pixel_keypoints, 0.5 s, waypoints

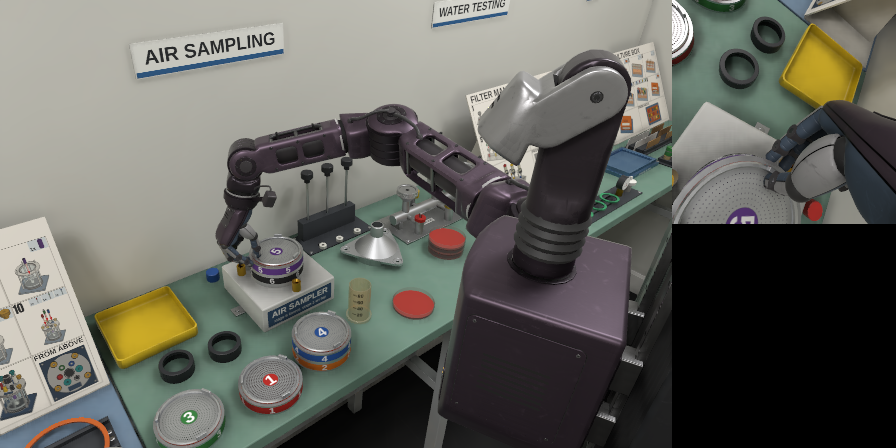R -167 65 989, 37 67 64, -81 57 -12, 7, tips 12 27 105, 21 46 106, 5 47 106, -8 35 47, -18 35 43. Base. Camera 1487, 1 -84 -54

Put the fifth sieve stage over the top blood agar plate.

R382475491424528493404549491t501493500i500513500m500510500r500499503l500499503
